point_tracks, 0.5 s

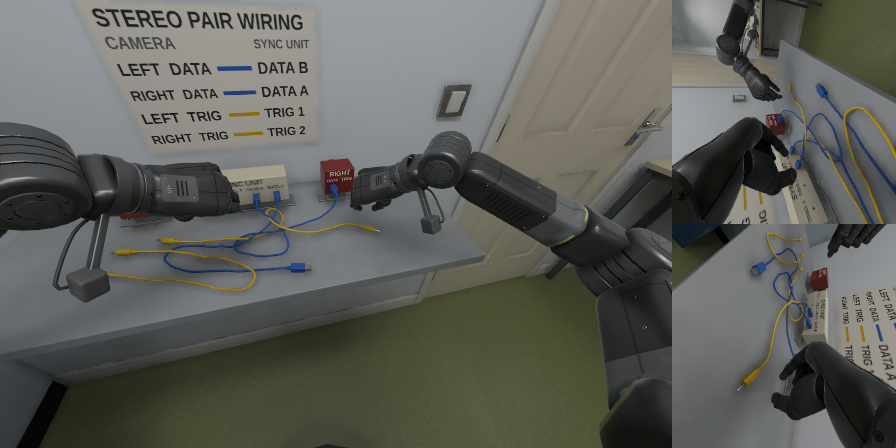R 74 -40 576, 3 26 97, -100 -2 3, 11, tips 15 28 124, 15 65 125, 6 44 74, -10 40 66, -22 39 59. L -205 -23 424, -19 8 98, -97 14 -20, 10, tips 15 -29 125, 15 -64 125, 6 -44 74, -10 -40 66, -21 -40 60. Base. Camera 396, 2 -76 -65
0: (372.2, 185.7, 0.460)
1: (372.6, 206.4, 0.575)
2: (359.7, 206.1, 0.576)
3: (0.015, 0.028, 0.124)
4: (0.015, 0.065, 0.125)
5: (0.006, 0.044, 0.074)
6: (-0.010, 0.040, 0.066)
7: (-0.022, 0.039, 0.059)
10: (191.8, 196.7, 0.307)
11: (208.9, 210.7, 0.421)
12: (227.2, 208.6, 0.427)
13: (0.015, -0.029, 0.125)
14: (0.015, -0.064, 0.125)
15: (0.006, -0.044, 0.074)
16: (-0.010, -0.040, 0.066)
17: (-0.021, -0.040, 0.060)
base: (0.000, 0.000, 0.000)

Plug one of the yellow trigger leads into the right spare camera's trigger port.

0: (354.2, 189.6, 0.463)
1: (371.6, 209.9, 0.569)
2: (359.1, 207.0, 0.580)
5: (0.006, 0.043, 0.075)
6: (-0.010, 0.040, 0.067)
7: (-0.021, 0.039, 0.059)
10: (191.8, 196.6, 0.307)
11: (208.9, 210.7, 0.421)
12: (227.1, 208.5, 0.427)
13: (0.015, -0.029, 0.124)
14: (0.015, -0.065, 0.125)
15: (0.007, -0.043, 0.074)
17: (-0.021, -0.039, 0.059)
